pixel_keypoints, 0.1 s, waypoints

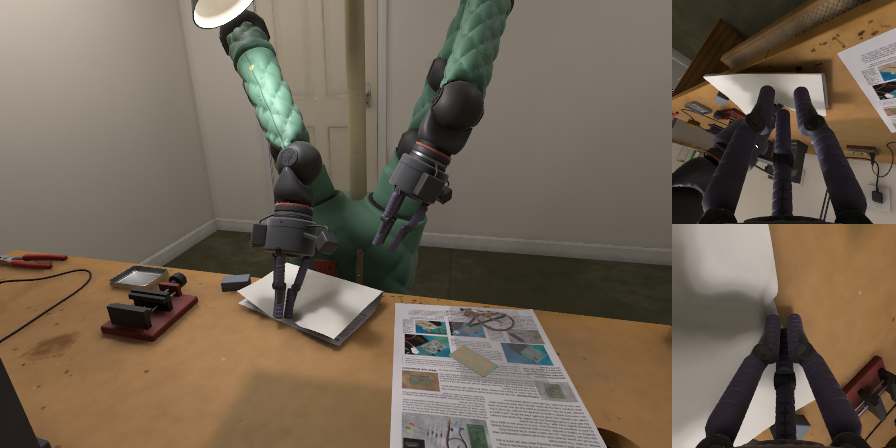R -87 139 604, -10 98 -14, -26 -16 -95, 8. L 85 29 651, -43 87 24, 84 49 -25, 21. Camera 1120, -4 -93 -36

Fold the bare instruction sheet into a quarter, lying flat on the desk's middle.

R453518503449627507441630499 L581423508560528485540509510
